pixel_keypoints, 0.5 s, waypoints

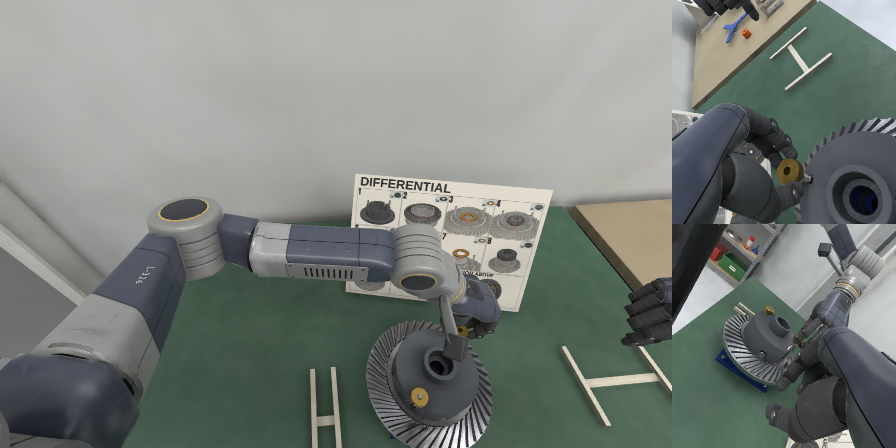R 467 179 479, -33 65 68, -94 -14 -32, 5, tips 15 32 124, 16 61 125, 7 43 74, -10 41 66, -21 39 60. L 216 185 539, 1 67 74, -100 7 -5, 19, tips 15 -30 124, 24 -64 124, 5 -64 125, -10 -43 56, -22 -42 51. Base. Camera 704, 0 -67 -74

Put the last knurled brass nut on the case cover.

R876615500t500500500i499500500m500500500r500500500l500500500 L644609510614659509628658508t502478492i498511496m500512495r500500500l501501500 B500500500
